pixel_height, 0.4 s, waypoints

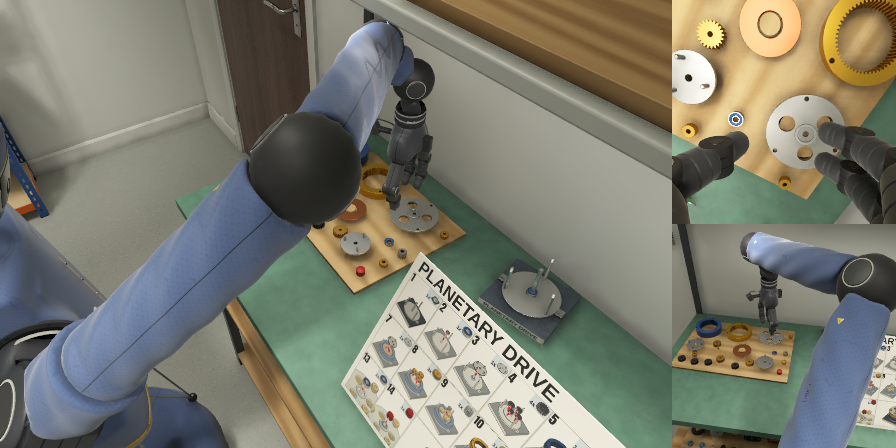R 133 728 830, 1 100 0, 52 0 85, 61, tips 0 -43 177, 15 40 178, -15 40 178. Base. Camera 844, -1 71 71, 100 2 0

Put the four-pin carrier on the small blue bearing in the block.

R350165099500481501498t500502500i500500500m500500500 B500500500
